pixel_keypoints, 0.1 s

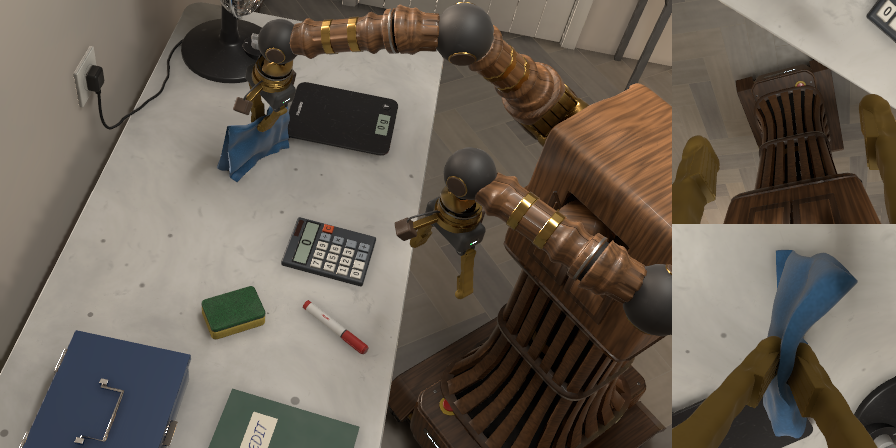R -136 -191 1564, -21 52 83, -64 -72 28, 3. L 165 63 1329, -9 63 77, -56 -67 48, 100. Camera 1965, 10 -63 -77

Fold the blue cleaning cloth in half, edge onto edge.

R439286499431354501426344499 L619485500580520500628599500
